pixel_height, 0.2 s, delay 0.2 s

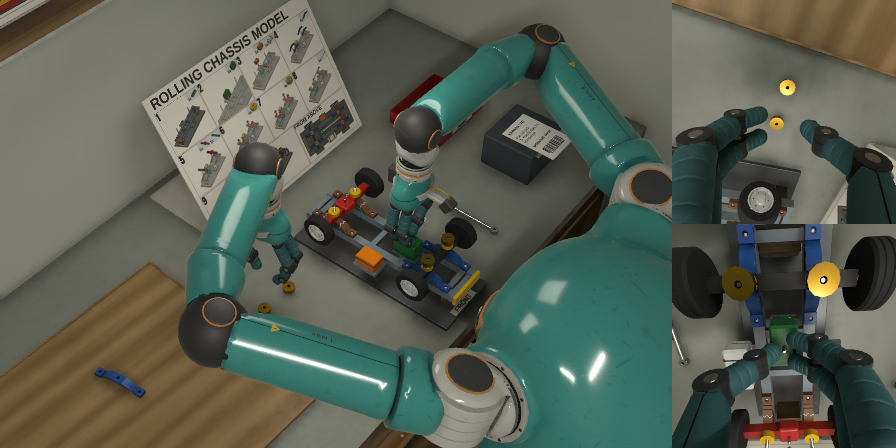R 112 1204 1071, -1 100 0, -62 0 -79, 4, tips 0 -11 145, 12 10 147, -12 10 146. L -126 1209 1000, 0 100 0, -88 0 47, 29, tips 0 23 146, 12 -23 147, -12 -23 147. Base. Camera 1315, -1 74 67, 100 1 0

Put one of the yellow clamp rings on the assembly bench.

R409235098500500499509t500494502i500506503m500501500 L290229140500521500501t500500500i500500500m500500500 B500500500
